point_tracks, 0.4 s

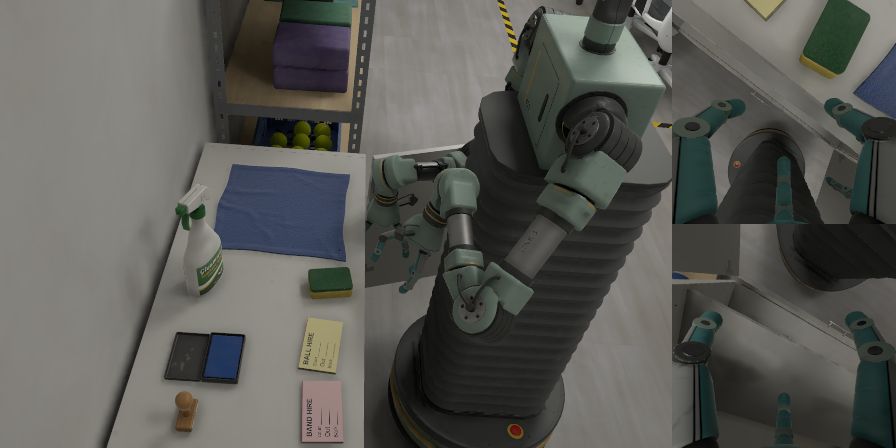R 117 45 1666, -6 72 69, -4 69 -72, 142, tips 0 -82 147, 71 41 147, -71 41 147. L 139 104 1375, -46 76 47, -83 -55 8, 98, tips 0 59 147, 49 -28 147, -48 -28 147. Camera 1929, 6 -72 -69
0: (383.2, 207.0, 1.583)
1: (377.8, 219.1, 1.724)
2: (378.6, 261.7, 1.607)
3: (0.000, -0.082, 0.147)
4: (0.071, 0.041, 0.147)
5: (-0.071, 0.041, 0.147)
10: (425.4, 229.2, 1.319)
11: (375.2, 255.1, 1.379)
12: (419.6, 284.4, 1.370)
13: (0.000, 0.059, 0.147)
14: (0.049, -0.028, 0.147)
15: (-0.048, -0.028, 0.147)

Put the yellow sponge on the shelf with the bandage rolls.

0: (383.4, 206.7, 1.584)
1: (378.0, 218.9, 1.725)
2: (378.7, 261.4, 1.608)
10: (391.0, 220.9, 1.286)
11: (334.3, 248.1, 1.313)
12: (379.8, 271.8, 1.358)
14: (0.052, -0.030, 0.147)
15: (-0.051, -0.030, 0.147)
